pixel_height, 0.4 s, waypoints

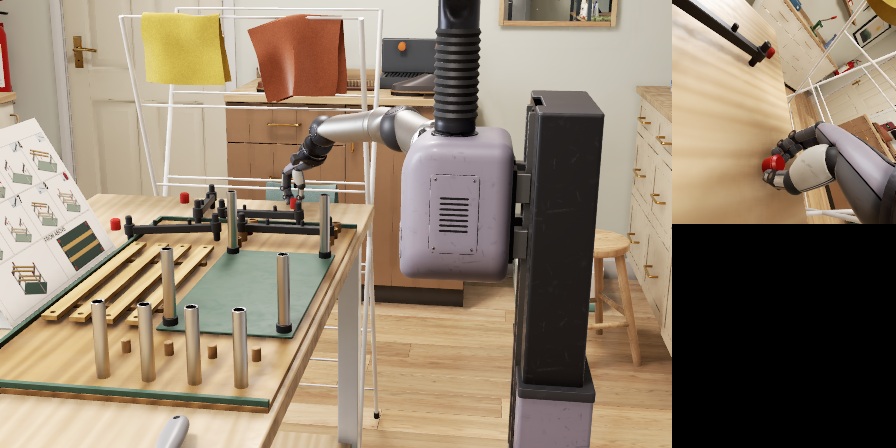R -98 536 2096, 0 100 0, -65 0 76, 16, tips 13 23 105, 21 52 106, 5 52 106, -8 33 55. Base. Camera 556, 0 27 96, 100 0 0

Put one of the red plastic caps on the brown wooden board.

R293186059499500499484t501518494i498494498m500492496r500500497 B500500500
